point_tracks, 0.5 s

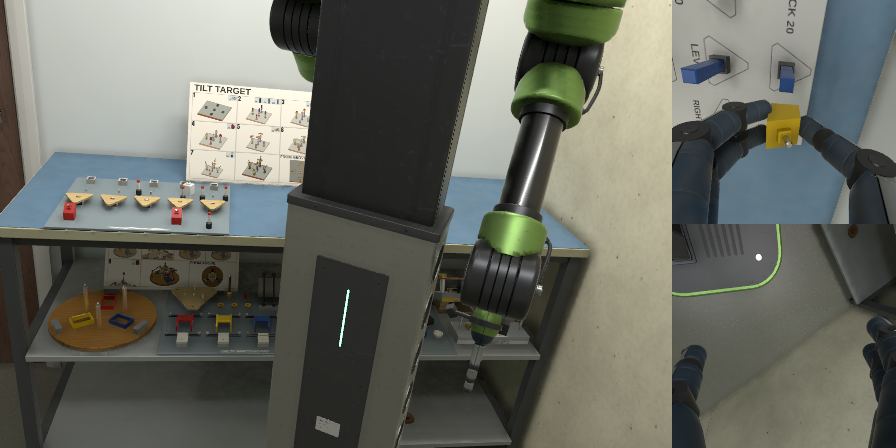R 302 295 1243, -4 81 59, 37 -53 76, 126, tips 0 -75 146, 12 74 147, -12 74 147. L 166 -244 1805, -12 90 42, -12 -43 89, 19, tips 0 18 145, 12 -18 146, -12 -18 146. Base. Camera 1509, 12 -90 -42
0: (485.3, 319.9, 1.172)
1: (467.7, 384.1, 1.187)
2: (480.4, 336.0, 1.298)
3: (0.000, -0.075, 0.146)
4: (0.012, 0.074, 0.147)
5: (-0.012, 0.074, 0.147)
10: (393.9, 108.1, 1.755)
11: (386.4, 143.6, 1.823)
12: (388.9, 147.5, 1.788)
13: (0.000, 0.018, 0.145)
14: (0.012, -0.018, 0.146)
15: (-0.012, -0.018, 0.146)
base: (0.000, 0.000, 0.000)

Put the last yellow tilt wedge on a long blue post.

0: (485.4, 319.8, 1.172)
1: (467.7, 384.1, 1.187)
2: (480.4, 336.0, 1.298)
10: (386.7, 110.3, 1.758)
11: (380.4, 146.7, 1.817)
12: (381.8, 148.9, 1.796)
13: (0.000, 0.007, 0.141)
14: (0.012, -0.009, 0.143)
15: (-0.012, -0.008, 0.143)
